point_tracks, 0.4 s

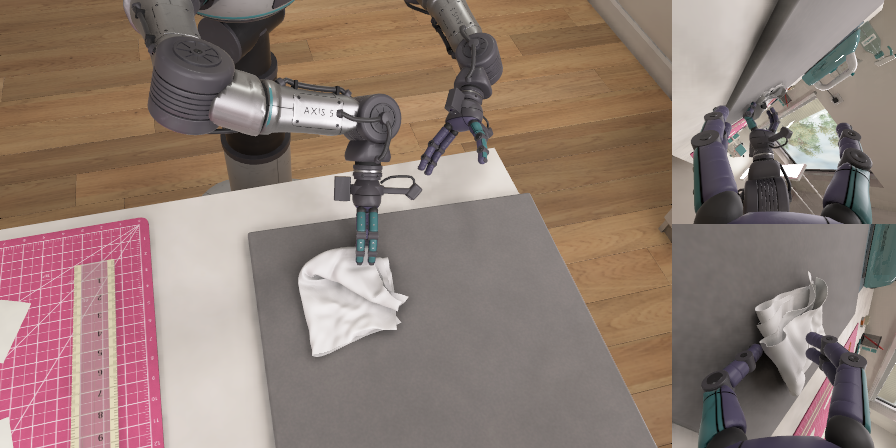R 37 38 738, -3 99 13, 1 13 -99, 35, tips 0 -24 96, 8 23 97, -8 23 97. L 163 -86 791, -29 91 -30, 64 -5 -77, 83, tips 0 50 95, 8 -49 96, -8 -49 96. Camera 1510, 3 -58 -82
0: (367.1, 159.3, 0.722)
1: (362.2, 248.2, 0.765)
2: (364.9, 256.0, 0.710)
3: (0.000, -0.024, 0.096)
4: (0.008, 0.023, 0.097)
5: (-0.008, 0.023, 0.097)
10: (470.7, 89.3, 0.826)
11: (482.8, 156.4, 0.751)
12: (423.8, 166.0, 0.830)
13: (0.000, 0.050, 0.095)
14: (0.008, -0.049, 0.096)
15: (-0.008, -0.049, 0.096)

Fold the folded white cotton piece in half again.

0: (366.9, 160.1, 0.722)
1: (362.4, 250.2, 0.757)
2: (364.3, 255.7, 0.718)
3: (0.000, -0.015, 0.096)
4: (0.008, 0.015, 0.097)
5: (-0.008, 0.014, 0.097)
14: (0.008, -0.049, 0.097)
15: (-0.008, -0.049, 0.097)
